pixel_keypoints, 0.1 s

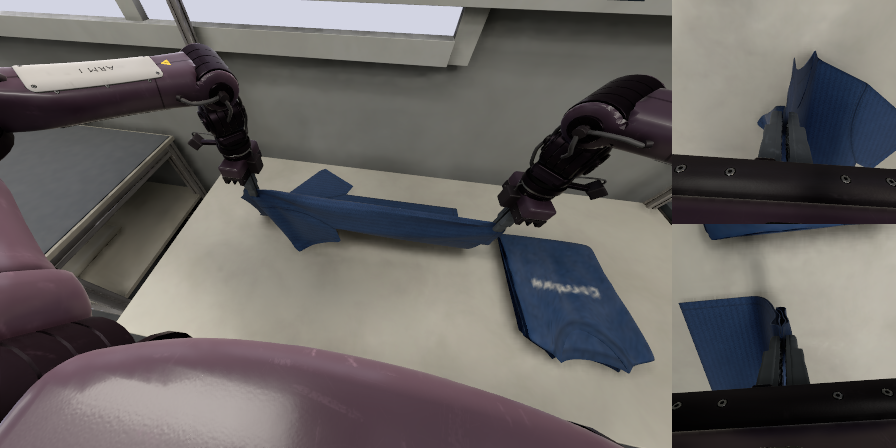R 393 3 542, 0 58 81, -18 80 -57, 4. L -223 -92 609, 0 58 82, 19 -80 57, 4. Base. Head 11 54. Camera 650, 0 -58 -81

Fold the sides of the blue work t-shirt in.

R699424494663476492664484499 L404372495420427492418433500 B500500500
